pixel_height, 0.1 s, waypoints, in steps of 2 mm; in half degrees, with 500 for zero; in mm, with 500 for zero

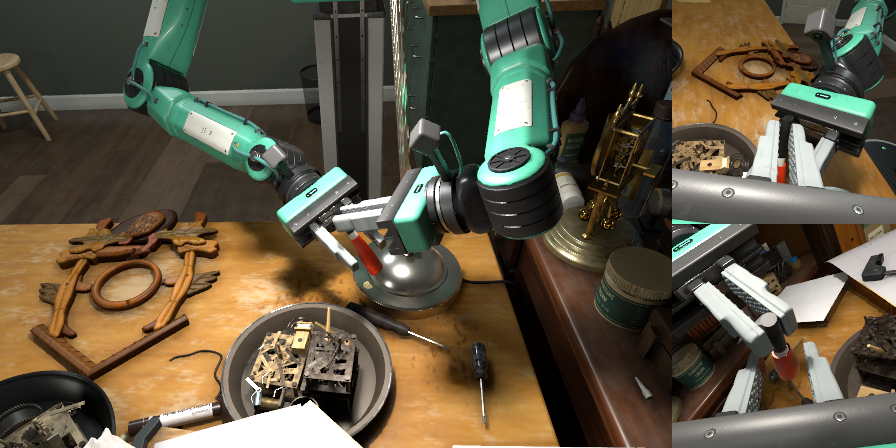R 18 410 461, 60 18 -78, -78 32 -53, 36. L -2 362 469, -83 41 37, 41 0 91, 10. Camera 1293, -3 62 78, 100 4 0

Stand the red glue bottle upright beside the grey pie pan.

R363249442500500500477 L346217466500500499490
